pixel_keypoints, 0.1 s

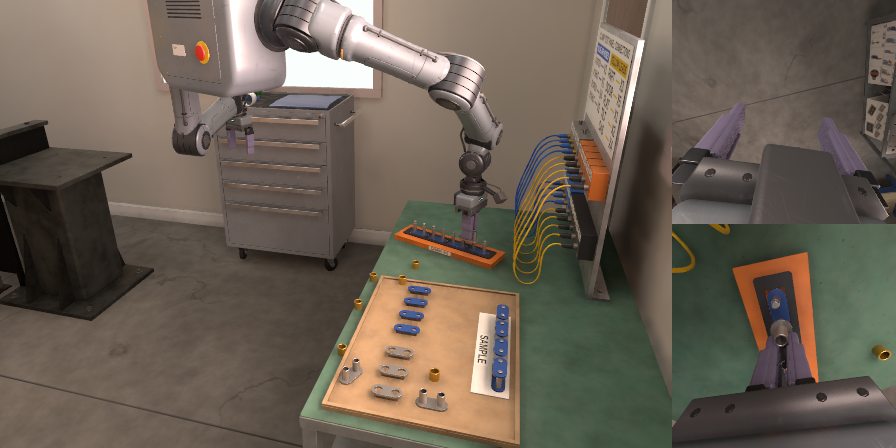R 368 26 1464, 3 91 41, -65 33 -69, 13. L -347 -277 1938, 2 91 41, 73 26 -63, 94. Base. Camera 1539, -2 -91 -41

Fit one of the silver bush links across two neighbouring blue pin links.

R634457503633515500629519506 L402338500 B500500500
